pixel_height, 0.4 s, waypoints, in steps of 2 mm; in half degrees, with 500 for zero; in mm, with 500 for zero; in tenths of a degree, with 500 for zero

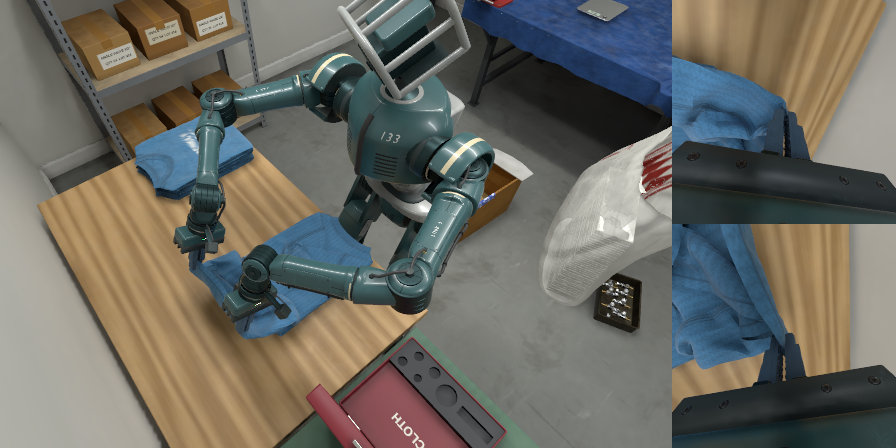R -359 925 574, -30 92 -27, -71 -40 -58, 5. L -216 927 404, -30 92 -26, -69 -40 -60, 4. Base. Camera 1871, 0 80 60, 100 0 0

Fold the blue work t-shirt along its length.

R190274458510498488501 L237337457509500489502 B500500500
